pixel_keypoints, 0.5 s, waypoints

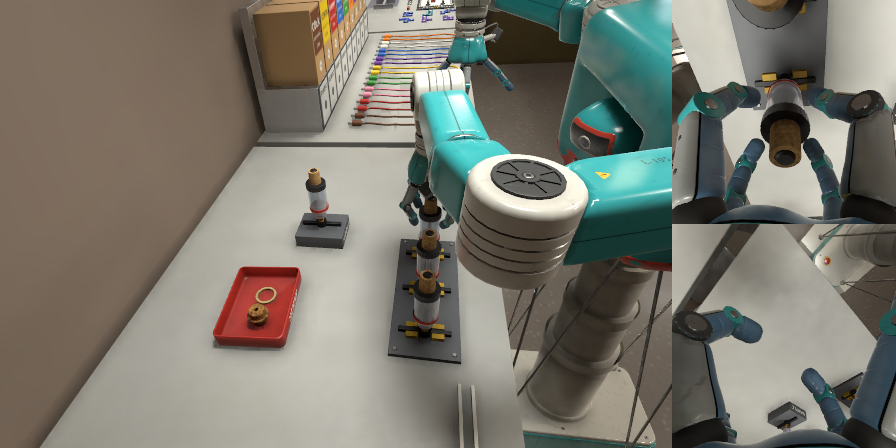R 288 -294 914, 10 77 63, -20 63 -75, 48, tips 0 -31 111, 97 0 108, 0 31 111, -95 0 110. L 168 -21 716, 11 77 63, -88 37 -31, 56, tips 0 34 123, 34 0 123, 0 -35 123, -34 0 123. Base. Camera 564, -10 -77 -63

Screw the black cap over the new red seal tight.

R631221500625295503626315497t500499500i500500500m500500500r498500498 L595392500587501477599462520t500500500i500500500m500501500r500500500 B500500500
